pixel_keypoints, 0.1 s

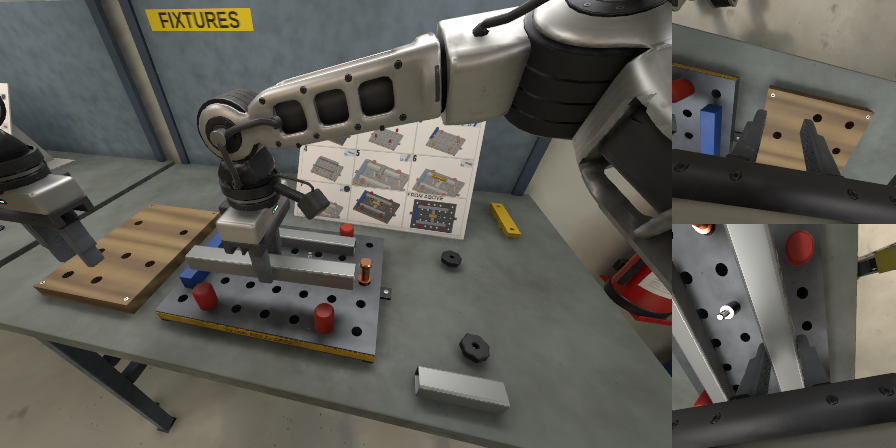R -101 64 390, 0 80 60, -17 59 -79, 30. L -378 44 372, 0 80 60, -98 -12 15, 40. Base. Head -6 37. Camera 393, 0 -80 -61

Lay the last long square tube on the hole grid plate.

R414470525435553509425578538 L181434499 B500500500
